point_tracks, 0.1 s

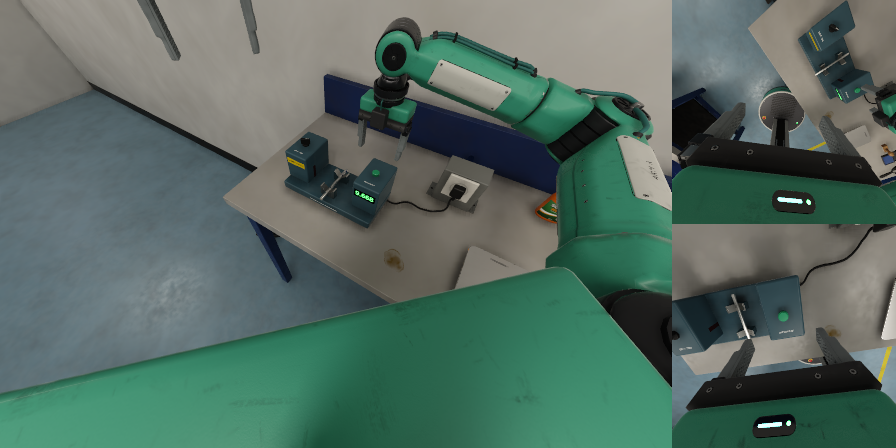R 110 -194 568, 0 56 83, 84 45 -31, 92. L -188 -274 345, 0 56 83, 98 -18 12, 110. Camera 606, 0 -56 -83
0: (387.6, 98.4, 0.469)
1: (359.3, 139.3, 0.585)
2: (399.0, 154.6, 0.551)
10: (164.0, -88.6, 0.245)
11: (256.2, 41.5, 0.353)
12: (168.1, 48.3, 0.337)

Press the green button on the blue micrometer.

0: (388.0, 92.1, 0.457)
1: (355.9, 134.1, 0.576)
2: (403.0, 151.9, 0.536)
10: (163.9, -88.9, 0.246)
11: (256.2, 41.2, 0.353)
12: (168.2, 48.0, 0.337)
